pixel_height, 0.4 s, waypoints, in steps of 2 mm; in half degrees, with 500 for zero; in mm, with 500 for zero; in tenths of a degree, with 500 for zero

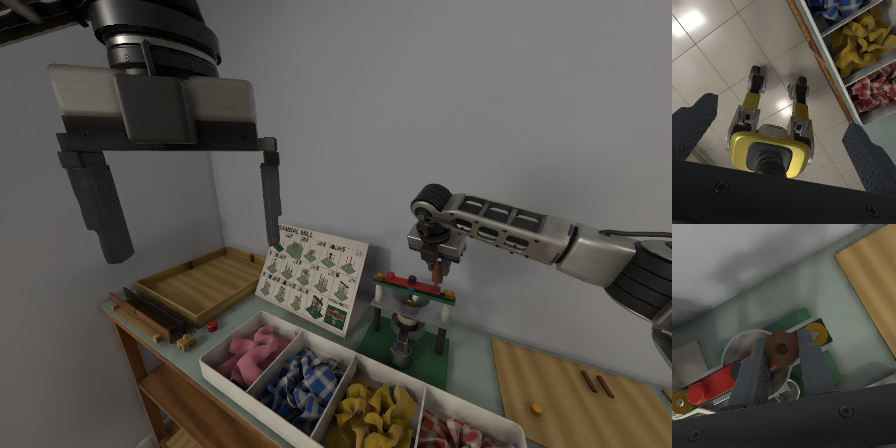R 257 273 502, 35 86 36, 72 0 -69, 24. L -119 71 186, 0 100 0, 96 0 29, 110. Base. Camera 1386, 0 30 95, 100 0 0

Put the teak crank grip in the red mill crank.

R436275545500500500476 L202236657 B500500500
